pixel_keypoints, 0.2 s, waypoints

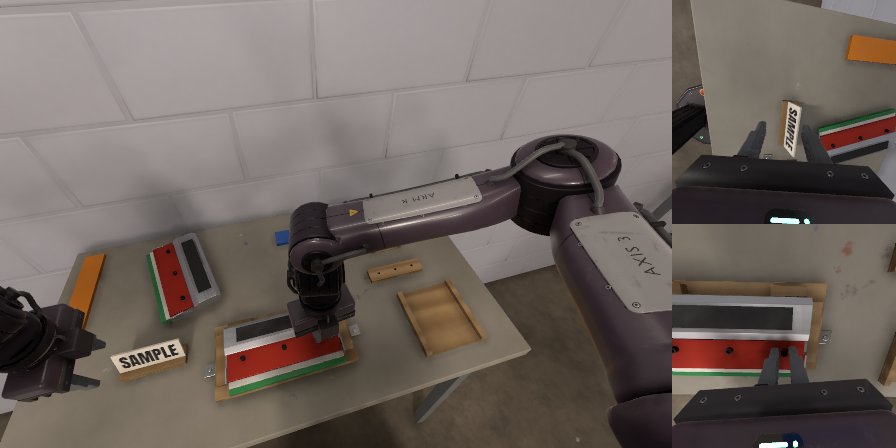R -25 218 588, 0 70 71, 93 -27 26, 14. L -397 228 481, -5 58 81, -28 -79 55, 50. Base. Camera 628, 0 -70 -72

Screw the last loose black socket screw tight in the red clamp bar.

R484616500478667498494656502 L200680500 B500500500
